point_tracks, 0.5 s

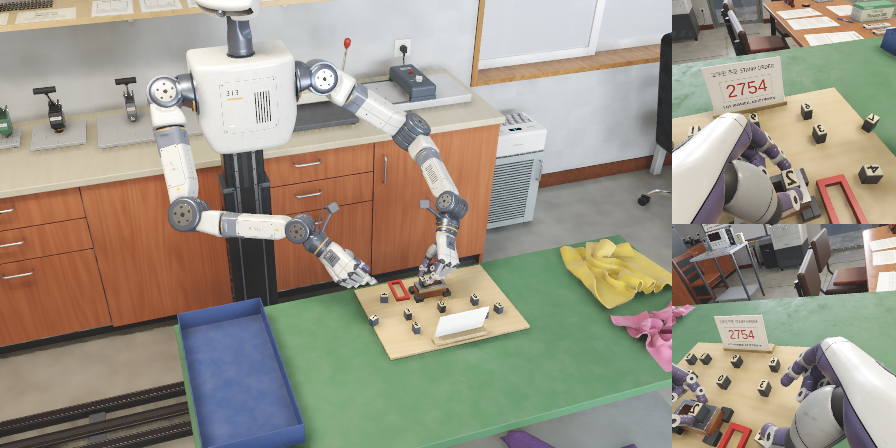R 89 135 1856, 74 41 54, 30 52 -80, 27, tips 15 18 124, 15 76 125, 6 44 74, -10 40 66, -21 39 60. L 248 151 1935, -53 79 30, -32 -51 80, 9, tips 15 -29 124, 15 -63 125, 7 -44 66, -10 -42 59, -21 -41 53. Base. Camera 1260, -1 -84 -55
0: (335.4, 256.4, 1.791)
1: (365.4, 268.3, 1.875)
2: (371.4, 278.5, 1.838)
3: (0.015, 0.018, 0.124)
4: (0.015, 0.076, 0.125)
5: (0.006, 0.044, 0.074)
6: (-0.010, 0.040, 0.066)
7: (-0.021, 0.039, 0.060)
10: (448.4, 243.2, 1.900)
11: (421.5, 274.0, 1.947)
12: (425.8, 279.9, 1.924)
13: (0.015, -0.029, 0.124)
14: (0.015, -0.063, 0.125)
15: (0.007, -0.044, 0.066)
16: (-0.010, -0.042, 0.059)
17: (-0.021, -0.041, 0.053)
base: (0.000, 0.000, 0.000)

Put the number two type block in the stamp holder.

0: (335.4, 256.3, 1.792)
1: (365.4, 268.2, 1.876)
2: (371.4, 278.5, 1.838)
3: (0.014, 0.017, 0.124)
5: (0.006, 0.044, 0.075)
6: (-0.010, 0.040, 0.067)
10: (447.6, 246.1, 1.905)
11: (421.4, 277.7, 1.949)
12: (424.5, 281.9, 1.933)
13: (0.016, -0.044, 0.120)
14: (0.017, -0.049, 0.121)
15: (0.006, -0.045, 0.064)
16: (-0.010, -0.043, 0.057)
17: (-0.021, -0.042, 0.052)
